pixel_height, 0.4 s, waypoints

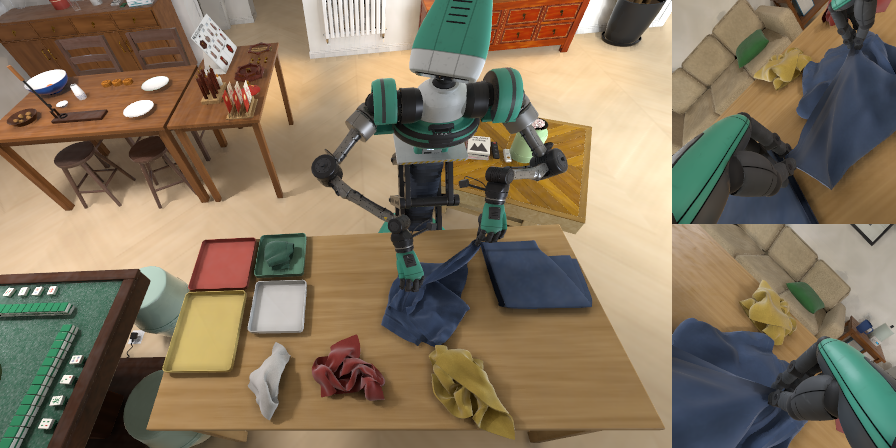R 168 998 497, 5 99 -16, 21 -17 -96, 0, tips 19 40 126, 21 54 127, 5 49 125, -13 47 121, -28 49 109. L 403 941 634, -1 100 0, 18 0 98, 0, tips 21 -51 121, 24 -65 129, 5 -38 120, -12 -47 121, -28 -49 109. Base. Camera 1108, -7 79 61, 100 9 0

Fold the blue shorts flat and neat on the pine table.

R409273120500501502500t500539479i498476489m500492495r500501500l500501500 L480238162500500499500t498478486i494536486m500500500l500500500 B500500500
